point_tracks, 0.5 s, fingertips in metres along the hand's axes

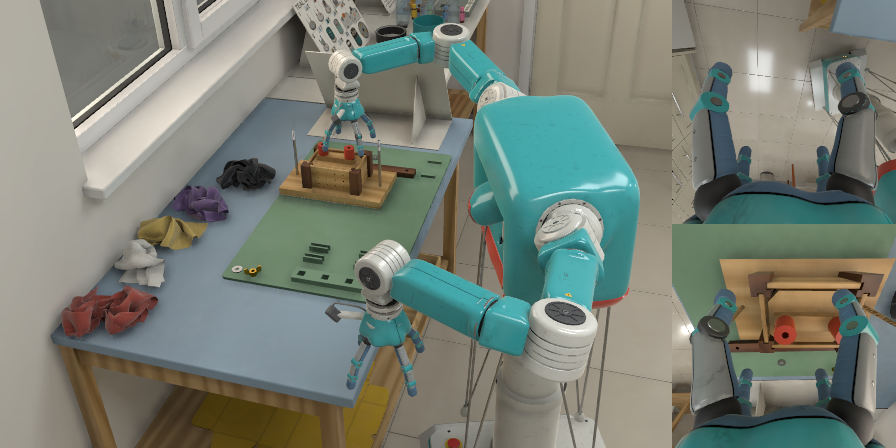R 36 -222 2185, 6 82 57, -42 -49 76, 126, tips 0 -70 124, 69 0 124, 0 69 124, -70 0 124. L 87 243 1413, 6 82 57, -54 -45 71, 126, tips 0 73 123, 73 0 123, 0 -73 123, -73 0 123. Base. Camera 1224, -6 -82 -57
0: (346.1, 98.9, 2.117)
1: (360.5, 151.4, 2.129)
2: (336.9, 128.6, 2.240)
3 thumb: (0.000, -0.070, 0.124)
4 index: (0.069, 0.000, 0.124)
5 middle: (0.000, 0.069, 0.124)
6 ring: (-0.070, 0.000, 0.124)
10: (383.5, 311.2, 1.345)
11: (361.3, 340.4, 1.465)
12: (411.0, 389.1, 1.362)
13 thumb: (0.000, 0.073, 0.123)
14 index: (0.073, 0.000, 0.123)
15 middle: (0.000, -0.073, 0.123)
16 ring: (-0.073, 0.000, 0.123)
base: (0.000, 0.000, 0.000)

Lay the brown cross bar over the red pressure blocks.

0: (349.0, 91.6, 2.132)
1: (364.0, 143.6, 2.144)
2: (339.1, 121.7, 2.254)
3 thumb: (0.000, -0.073, 0.124)
4 index: (0.072, 0.000, 0.124)
5 middle: (0.000, 0.072, 0.124)
6 ring: (-0.072, 0.000, 0.124)
10: (383.6, 311.1, 1.345)
11: (361.4, 340.4, 1.465)
12: (411.1, 389.0, 1.362)
base: (0.000, 0.000, -0.001)
